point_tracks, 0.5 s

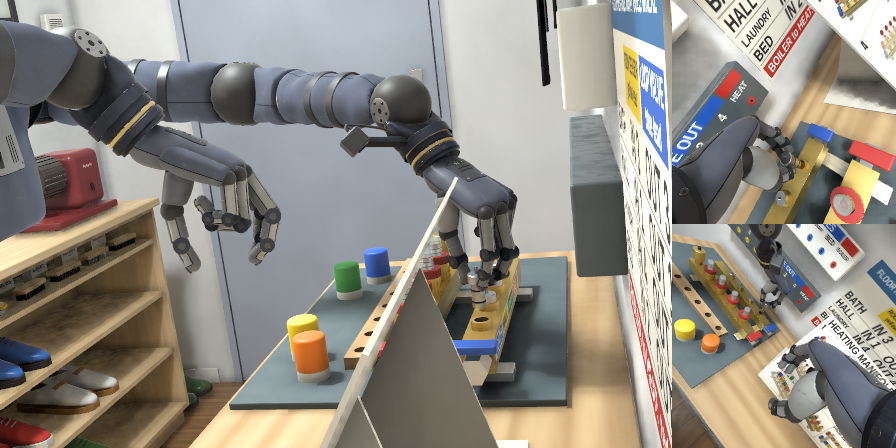R -109 29 819, 14 97 21, 99 -15 5, 46, tips 15 16 124, 24 77 125, 6 77 125, -10 40 66, -21 39 59. L 161 58 960, 13 97 21, -67 -8 74, 14, tips 15 -31 124, 24 -59 125, 6 -59 125, -10 -43 56, -22 -41 51. Base. Camera 399, -14 -97 -21
0: (201.3, 130.3, 0.793)
1: (189.3, 257.7, 0.817)
2: (256.3, 247.2, 0.820)
3: (0.015, 0.016, 0.124)
4: (0.024, 0.077, 0.125)
5: (0.006, 0.077, 0.125)
6: (-0.010, 0.040, 0.066)
7: (-0.021, 0.039, 0.059)
10: (466.6, 170.8, 0.934)
11: (464.8, 272.2, 0.972)
12: (488.2, 275.8, 0.948)
13: (0.015, -0.031, 0.124)
14: (0.024, -0.059, 0.125)
15: (0.006, -0.059, 0.125)
16: (-0.010, -0.043, 0.056)
17: (-0.022, -0.041, 0.051)
base: (0.000, 0.000, 0.000)

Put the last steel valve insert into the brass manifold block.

0: (200.9, 129.9, 0.794)
1: (189.0, 257.2, 0.818)
2: (255.6, 246.7, 0.821)
3: (0.014, 0.016, 0.124)
4: (0.024, 0.076, 0.125)
5: (0.006, 0.076, 0.125)
10: (467.2, 177.4, 0.937)
11: (470.9, 279.2, 0.969)
12: (485.3, 281.3, 0.954)
13: (0.017, -0.044, 0.120)
14: (0.022, -0.052, 0.123)
15: (0.006, -0.055, 0.123)
16: (-0.011, -0.043, 0.056)
17: (-0.021, -0.041, 0.051)
